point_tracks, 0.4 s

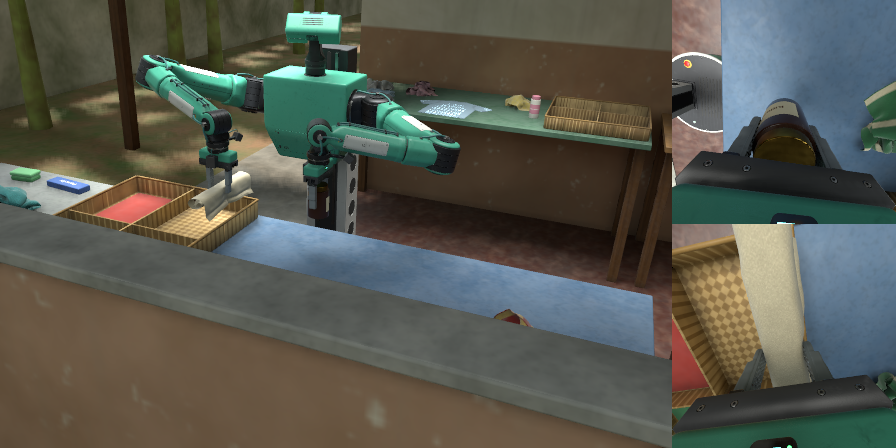R -363 -115 2022, -3 91 42, 92 19 -35, 51. L -53 -70 1930, -2 91 41, -40 37 -84, 64. Base. Camera 903, 2 -91 -41
0: (217.0, 149.4, 1.972)
1: (209.0, 184.2, 2.035)
2: (228.6, 188.2, 2.010)
10: (317.8, 161.3, 1.881)
11: (311.2, 204.4, 1.895)
12: (323.1, 194.8, 1.965)
base: (0.000, 0.000, 0.000)

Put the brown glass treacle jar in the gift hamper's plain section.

0: (217.2, 149.2, 1.972)
1: (209.5, 184.2, 2.034)
2: (228.4, 187.9, 2.010)
10: (318.0, 160.8, 1.880)
11: (312.0, 203.5, 1.898)
12: (322.7, 194.9, 1.961)
base: (0.000, -0.003, -0.001)
